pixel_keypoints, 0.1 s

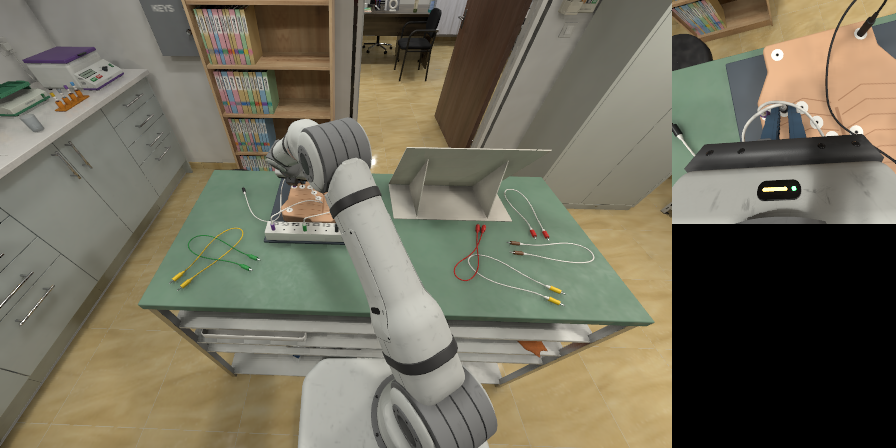R -128 -159 957, 11 14 98, 98 14 -13, 11. Base. Head 0 48. Camera 690, 0 -67 -74

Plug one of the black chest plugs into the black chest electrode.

R455417501461434501467435502 B500500500
